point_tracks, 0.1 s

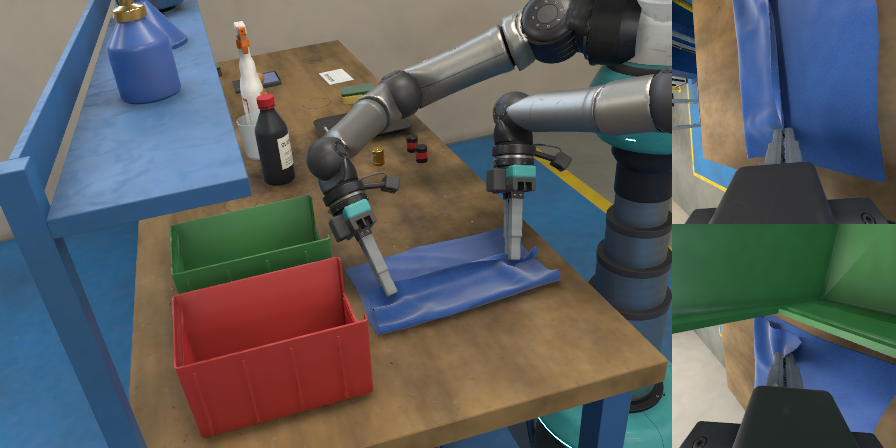R 82 99 993, 42 90 -15, -13 22 97, 2. L 286 46 1037, -2 100 -4, -17 3 98, 2. Camera 622, -12 -85 -51
0: (354.9, 217.8, 1.011)
1: (388.9, 286.0, 0.982)
2: (386.0, 287.7, 1.004)
10: (512.5, 177.8, 1.041)
11: (508.4, 251.4, 1.048)
12: (514.5, 251.5, 1.026)

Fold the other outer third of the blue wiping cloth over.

0: (354.6, 213.5, 1.000)
1: (388.8, 282.7, 0.976)
2: (386.0, 284.1, 0.995)
10: (514.2, 173.6, 1.031)
11: (510.1, 247.8, 1.040)
12: (516.3, 248.1, 1.018)
